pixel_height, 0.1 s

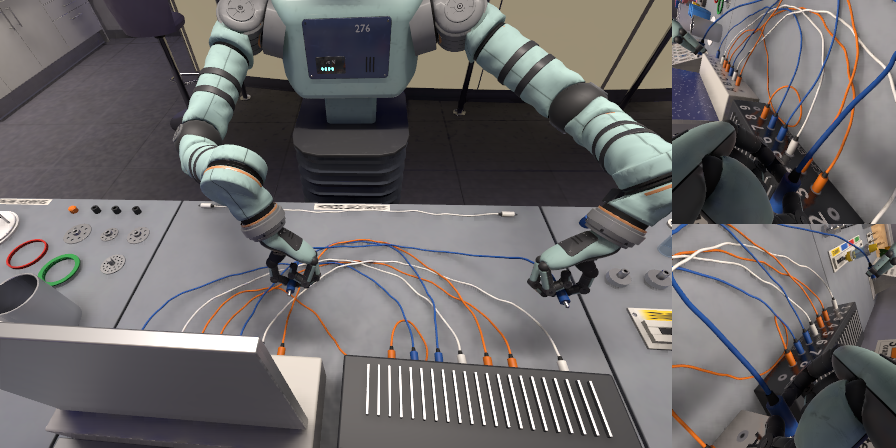R -100 472 276, -23 90 -37, 97 20 -11, 4, tips 15 27 91, 15 49 92, 6 38 53. L 312 471 244, 15 89 -43, 98 -18 -3, 3, tips 15 -27 90, 16 -49 91, 6 -37 53. Base. Camera 634, -4 75 65, 100 6 0

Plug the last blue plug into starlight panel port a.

R293295138500500500496t500504498i501495498m500500500 L552305138500500500497t500495498i501505497m500500500 B500500500
